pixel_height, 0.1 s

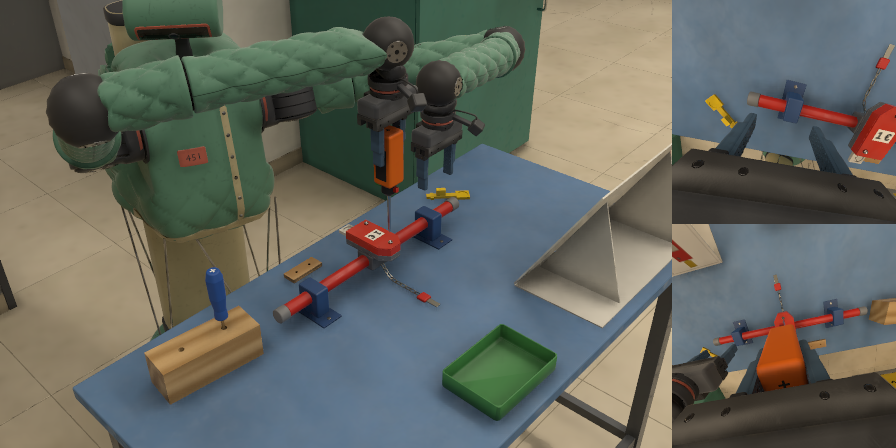R 65 668 1223, 0 100 0, -70 0 -71, 42. L 172 814 1386, 0 100 0, -70 0 -71, 74. Base. Camera 959, -3 56 83, 100 5 0

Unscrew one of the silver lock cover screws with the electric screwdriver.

R388156284500500500490 L435175146 B500500500
